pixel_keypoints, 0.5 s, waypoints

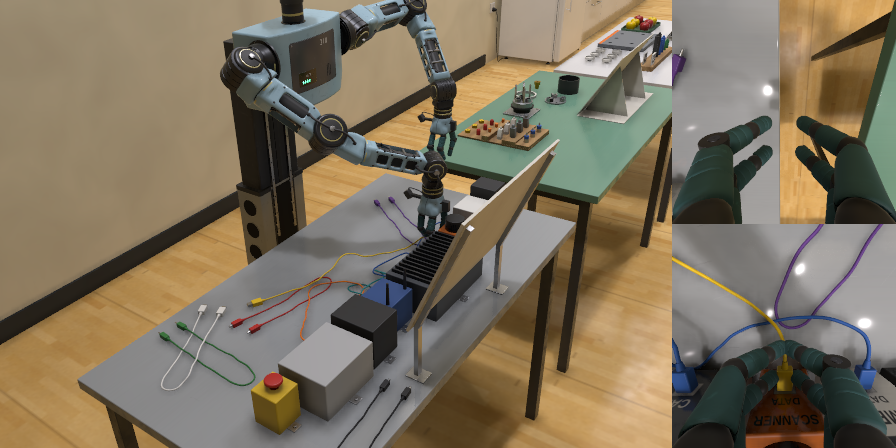R 279 29 1959, 6 85 52, 59 -45 67, 0, tips 19 -3 130, 19 6 131, -19 14 130, -19 -13 130. L 357 -238 2275, 5 87 49, 60 -42 68, 24, tips 19 20 131, 19 -20 131, -19 -21 131, -19 21 131. Base. Camera 1051, -6 -87 -49

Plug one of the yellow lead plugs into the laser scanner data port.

R594460501592516501595511501t500527481i500461468m500461472r500539472 L606344500608390501601398498t500501500i500500500m500499500r500500500 B501500500
